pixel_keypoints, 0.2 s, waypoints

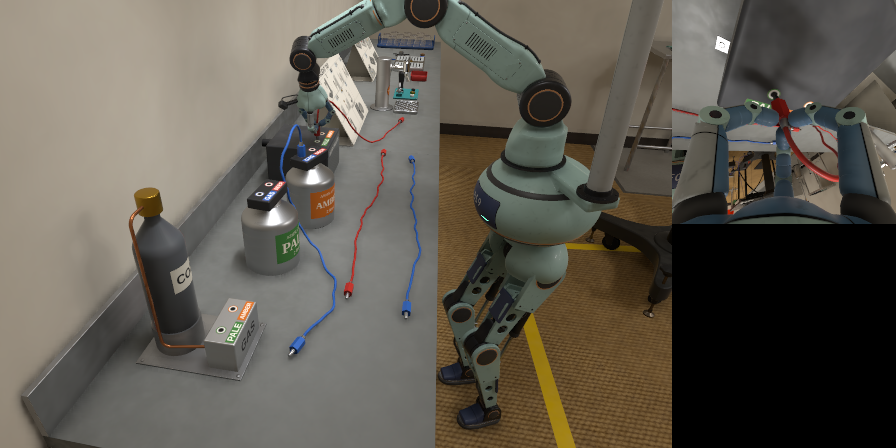R -60 -305 1466, 11 63 77, 17 -77 61, 13, tips 0 -15 131, 12 8 132, -13 7 132. Base. Camera 1516, 1 -85 -53

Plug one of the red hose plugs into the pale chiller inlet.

R474307502480358504481352498t500505498i487493490m516494487
